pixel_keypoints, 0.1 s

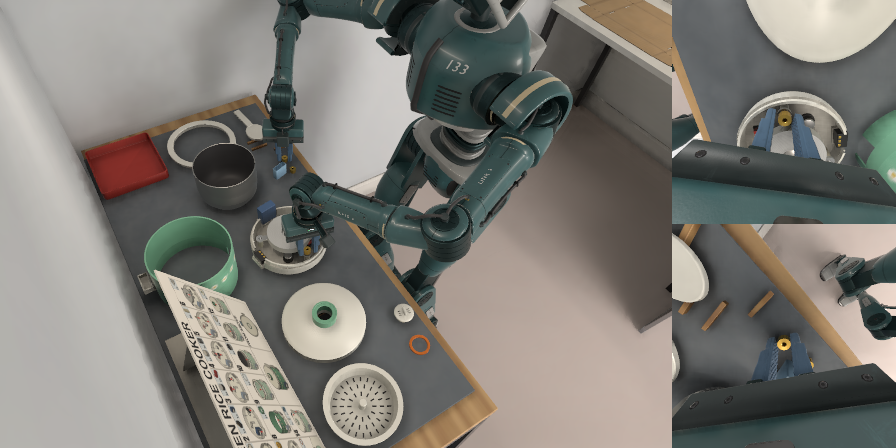R -149 -196 1424, -5 61 79, 100 1 5, 19. L -68 58 1183, -5 61 79, -95 22 -23, 24. Base. Camera 1046, 5 -61 -79

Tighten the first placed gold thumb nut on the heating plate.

R446350500444397500452398500 L471489500461539499481531500 B500500500
